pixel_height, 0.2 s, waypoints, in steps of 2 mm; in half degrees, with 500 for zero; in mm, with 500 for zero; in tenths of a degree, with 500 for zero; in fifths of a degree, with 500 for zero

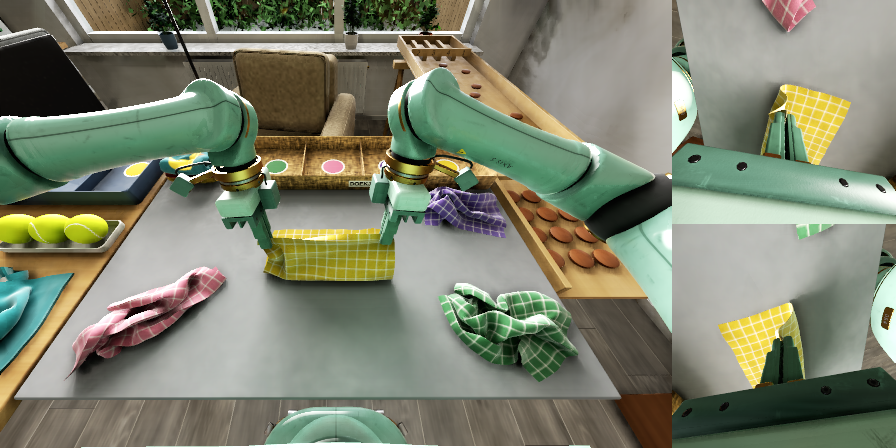R 91 334 237, -10 97 -23, 2 -23 -97, 2. L -130 345 235, 9 97 -23, 3 23 97, 2. Base. Head 0 52. Camera 1206, 0 78 62, 100 0 0

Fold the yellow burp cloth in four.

R383229428495499500498 L270234423495500500498 B500500500 E500500
